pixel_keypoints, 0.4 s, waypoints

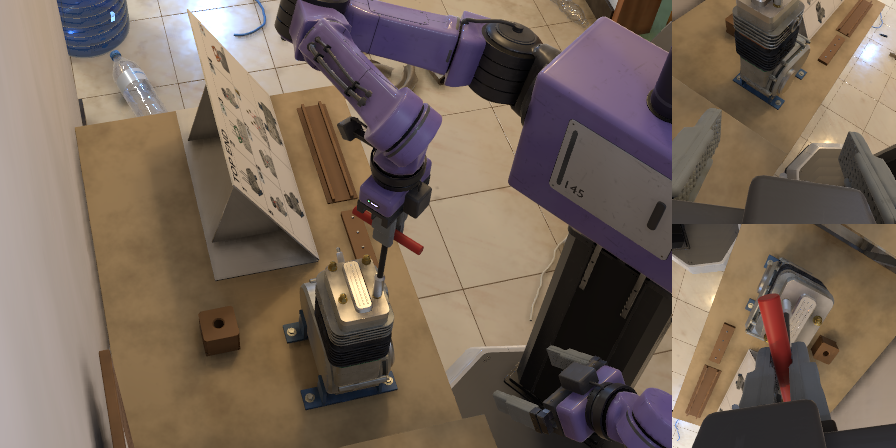R 71 8 1423, -4 59 81, -60 63 -49, 13. L 257 205 1392, -56 -15 82, 75 -51 42, 94. Base. Camera 1592, 5 -59 -80

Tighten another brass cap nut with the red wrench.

R561406486558482486547502488 L762770500 B500500500
